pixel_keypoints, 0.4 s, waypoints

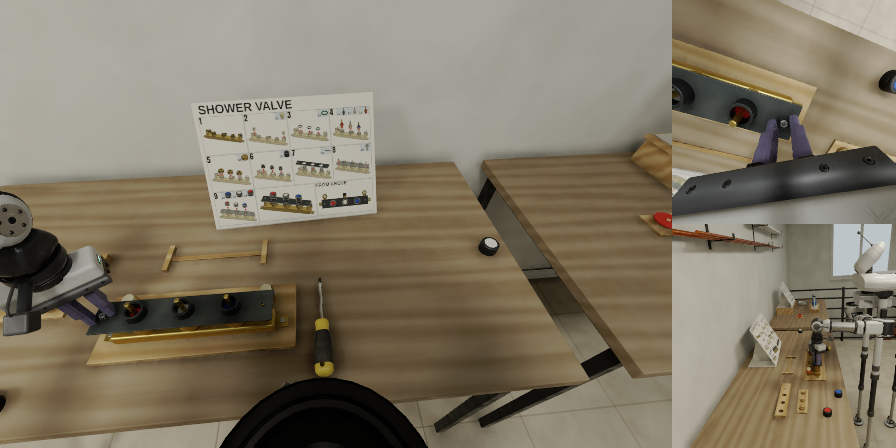R -398 149 487, -1 68 73, -81 43 -41, 17. Base. Head -6 47. Camera 558, 0 -68 -73

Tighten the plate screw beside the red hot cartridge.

R212571500278620504248642497 B500500500
